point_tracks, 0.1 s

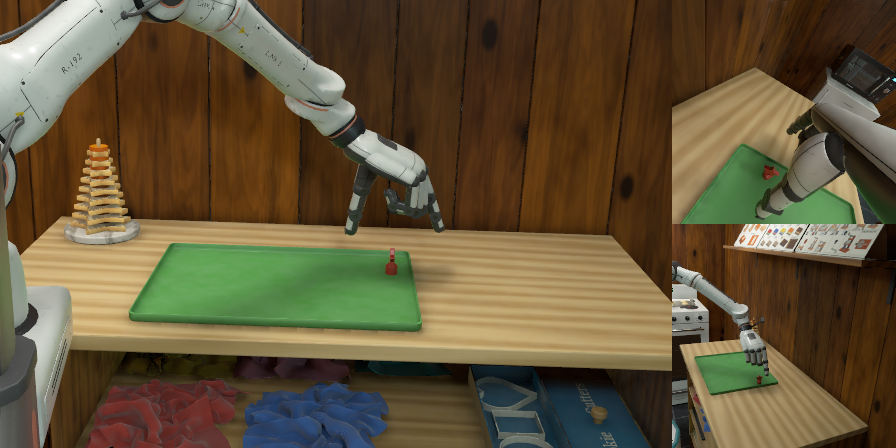R 105 1 1623, 3 90 43, 100 -3 -1, 94, tips 24 -11 177, 21 146 177, 9 62 105, -14 57 93, -30 55 85. Base. Camera 573, 3 -96 -29
0: (393.7, 161.4, 1.571)
1: (361.9, 224.6, 1.623)
2: (425.4, 222.8, 1.622)
3: (0.024, -0.011, 0.177)
4: (0.021, 0.146, 0.177)
5: (0.009, 0.062, 0.105)
6: (-0.014, 0.057, 0.093)
7: (-0.030, 0.055, 0.085)
base: (0.000, 0.000, 0.000)

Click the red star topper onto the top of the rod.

0: (393.7, 161.3, 1.571)
1: (360.5, 224.5, 1.623)
2: (426.9, 222.7, 1.622)
3: (0.022, -0.016, 0.175)
4: (0.021, 0.148, 0.176)
